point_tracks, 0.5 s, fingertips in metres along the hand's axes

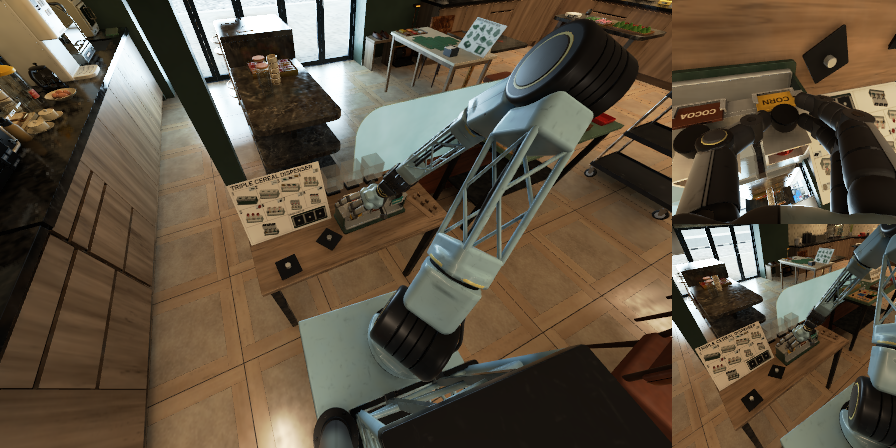R 104 -68 1024, -42 33 84, -87 12 -48, 33, tips 0 -29 177, 30 22 177, 0 28 179, -30 101 173. Base. Camera 938, 0 -60 -80
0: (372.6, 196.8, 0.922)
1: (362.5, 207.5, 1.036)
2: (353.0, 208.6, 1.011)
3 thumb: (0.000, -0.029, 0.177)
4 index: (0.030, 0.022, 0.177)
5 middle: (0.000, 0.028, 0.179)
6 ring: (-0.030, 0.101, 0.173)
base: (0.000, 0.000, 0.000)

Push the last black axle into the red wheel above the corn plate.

0: (372.1, 196.0, 0.926)
1: (360.7, 206.9, 1.036)
2: (353.9, 207.6, 1.018)
3 thumb: (0.000, -0.023, 0.175)
5 middle: (0.000, 0.020, 0.177)
6 ring: (-0.030, 0.103, 0.172)
